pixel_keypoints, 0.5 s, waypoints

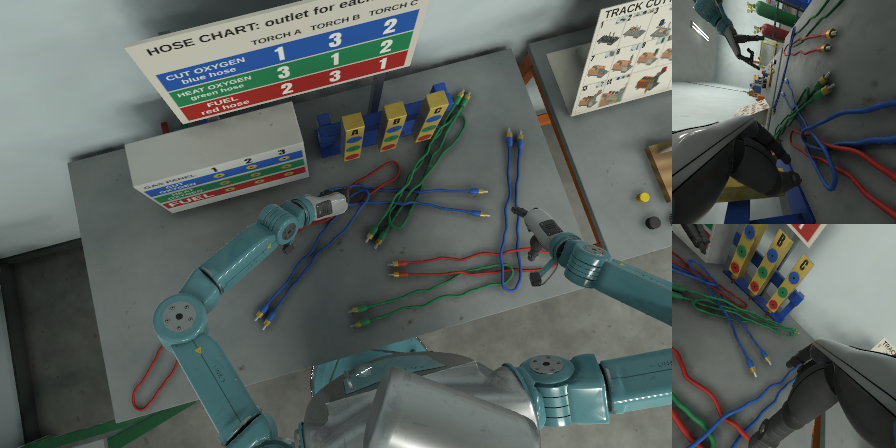R 434 20 1157, 0 19 98, -26 -95 18, 72, tips 15 -12 123, 16 105 124, 6 44 74. L -6 -76 1227, 6 -41 91, -99 9 11, 7, tips 15 -31 125, 15 -62 125, 6 -44 74. Base. Camera 1274, 0 -19 -98

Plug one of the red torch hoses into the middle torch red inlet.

R706497500692542499678482500t500500500i500500500m500500500 L487483507481458507495456509t500500500i499499500m500500500 B500500500
